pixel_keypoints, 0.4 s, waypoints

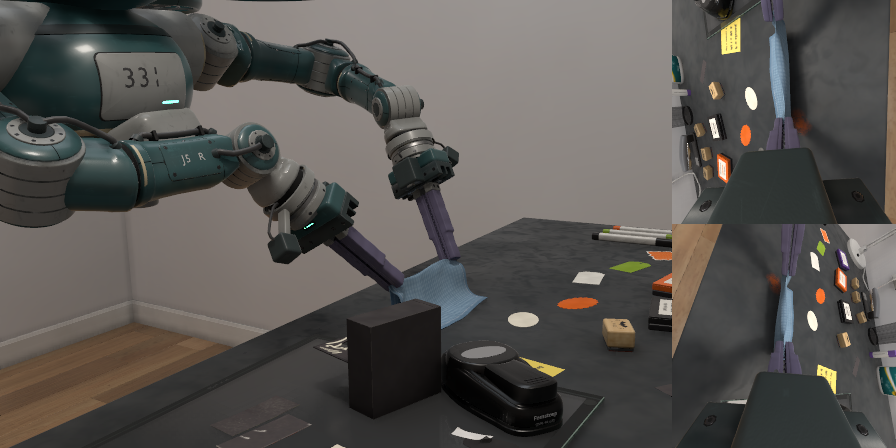R 64 64 881, 70 60 39, 69 -42 -60, 2. L 151 39 1003, 28 91 -31, -69 42 59, 2. Camera 300, -3 -98 -20

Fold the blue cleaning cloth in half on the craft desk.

R458511530523603526533595530 L561444524582563523592556526
